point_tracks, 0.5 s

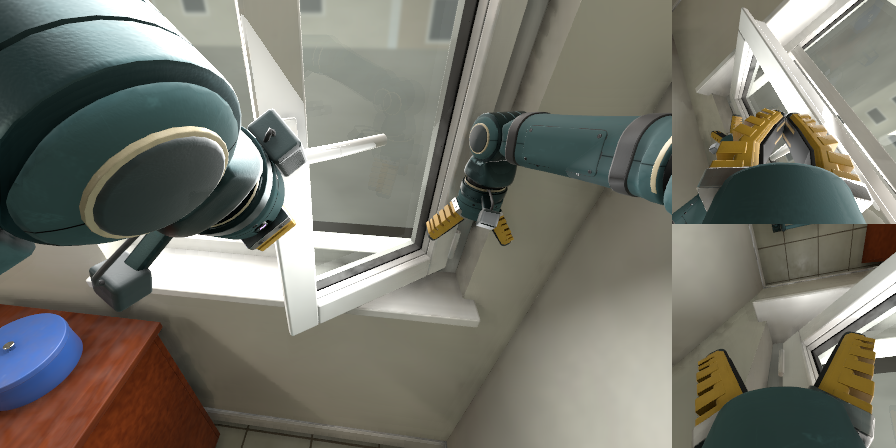R 245 27 556, 0 80 60, -99 -7 10, 87. L -72 -16 286, 2 11 99, -63 -77 10, 0. Camera 1592, 0 -80 -60
0: (484.3, 180.9, 0.484)
1: (494.6, 239.6, 0.551)
2: (435.8, 235.1, 0.561)
10: (203.7, 171.7, 0.167)
11: (254.8, 198.4, 0.287)
12: (267.3, 214.2, 0.285)

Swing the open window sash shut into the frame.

0: (484.2, 180.9, 0.484)
1: (494.6, 239.6, 0.551)
2: (435.8, 235.1, 0.561)
10: (265.1, 211.5, 0.168)
11: (292.7, 186.8, 0.285)
12: (301.9, 205.5, 0.287)
